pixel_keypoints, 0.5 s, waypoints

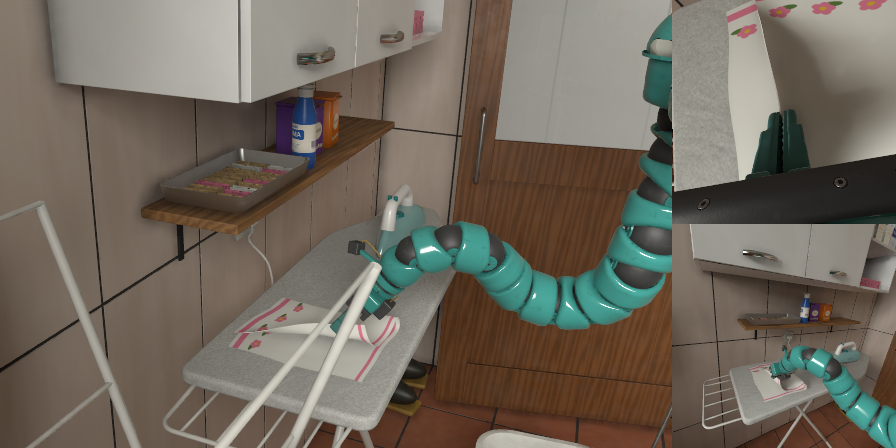R 5 193 1280, -63 66 42, 34 -25 91, 2. Camera 1567, 4 -94 -35

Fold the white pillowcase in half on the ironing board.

R534625455495678477498669472
